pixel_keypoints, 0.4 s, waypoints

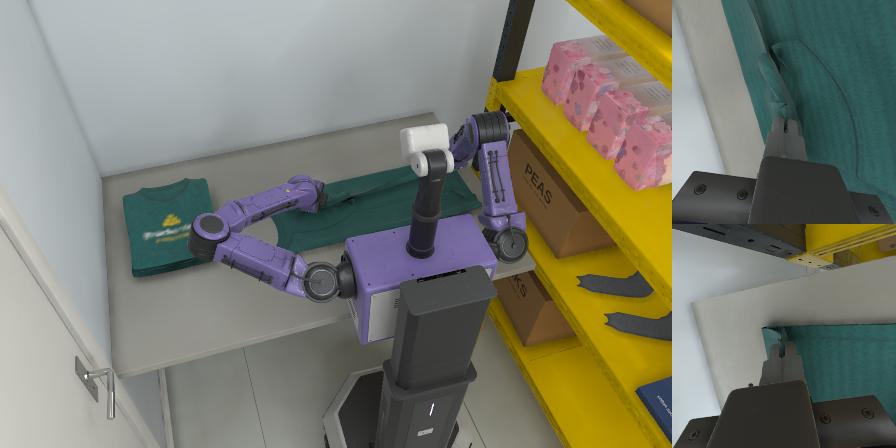R 402 -223 2033, 3 9 100, 30 95 -9, 4. L -51 -77 1842, 22 8 97, -22 97 -3, 3. Base. Camera 1423, 0 -67 -75

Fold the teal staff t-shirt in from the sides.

R619397500613403500614409500 L473461501483470500485464500
